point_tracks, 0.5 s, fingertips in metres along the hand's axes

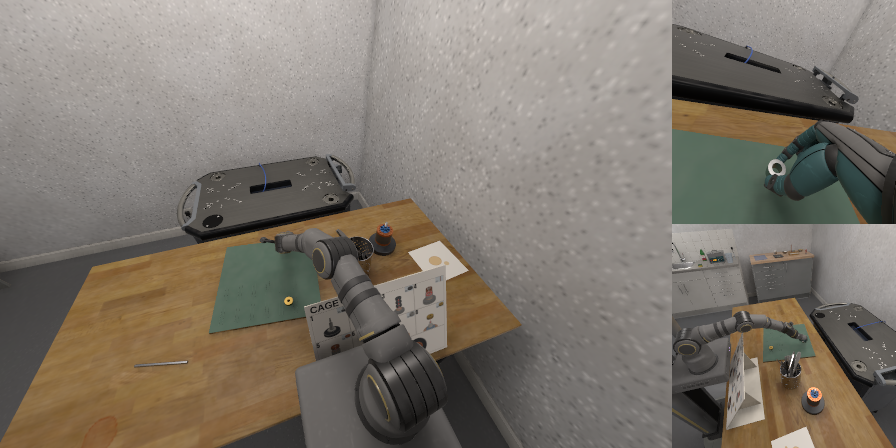R -227 92 988, -37 56 74, 30 -68 67, 9, tips 13 24 105, 13 55 105, 6 37 55. Base. Camera 816, 0 -71 -71
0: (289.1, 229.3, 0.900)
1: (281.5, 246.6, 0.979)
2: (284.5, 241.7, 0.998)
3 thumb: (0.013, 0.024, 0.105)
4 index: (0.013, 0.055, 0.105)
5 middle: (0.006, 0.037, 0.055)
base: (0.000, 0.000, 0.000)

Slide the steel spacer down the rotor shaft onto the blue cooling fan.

0: (298.5, 222.2, 0.815)
1: (291.9, 231.9, 0.920)
2: (294.2, 227.7, 0.928)
3 thumb: (0.015, 0.034, 0.102)
4 index: (0.014, 0.046, 0.102)
5 middle: (0.006, 0.038, 0.053)
